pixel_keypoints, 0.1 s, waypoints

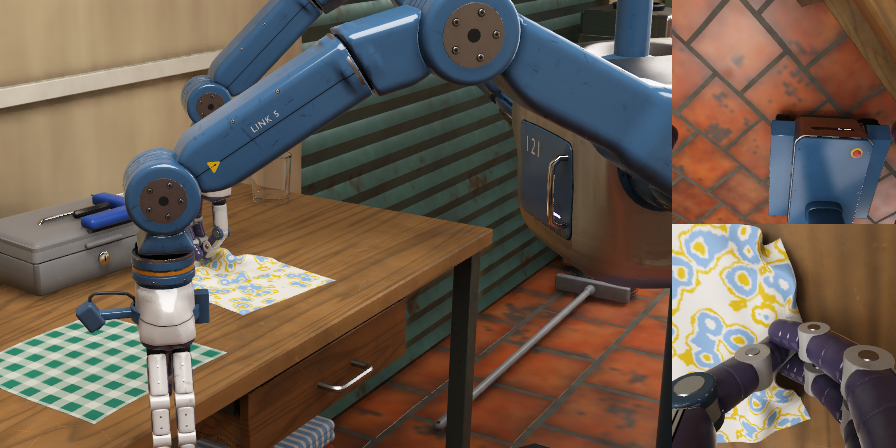R -205 39 1668, -5 95 32, -76 -25 60, 0, tips 0 -5 146, 12 -1 146, -12 3 147. L -166 193 1066, -1 96 29, -22 -29 93, 126, tips 0 75 145, 12 -74 147, -12 -74 147. Camera 567, 1 -96 -29

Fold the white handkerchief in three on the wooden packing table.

R389421481384532488373522489t500510495i500495497m500492496 L329620500328741500339840500
